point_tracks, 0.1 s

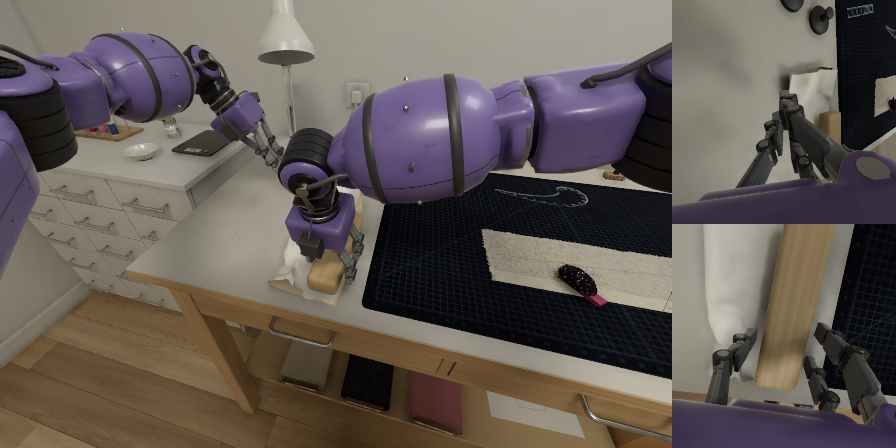R -10 70 541, 9 59 81, 95 19 -24, 77. L -146 -151 685, 53 63 56, 84 -31 -45, 4. Camera 430, 0 -78 -63
0: (322.3, 222.9, 0.444)
1: (307.1, 253.1, 0.552)
2: (353.7, 263.9, 0.529)
10: (242.2, 123.0, 0.617)
11: (280.4, 161.1, 0.680)
12: (273.4, 165.0, 0.690)

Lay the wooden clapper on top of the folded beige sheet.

0: (322.0, 219.5, 0.440)
1: (306.7, 250.7, 0.548)
2: (353.7, 261.4, 0.525)
10: (236.7, 121.0, 0.604)
11: (275.8, 160.6, 0.665)
12: (267.9, 164.8, 0.677)
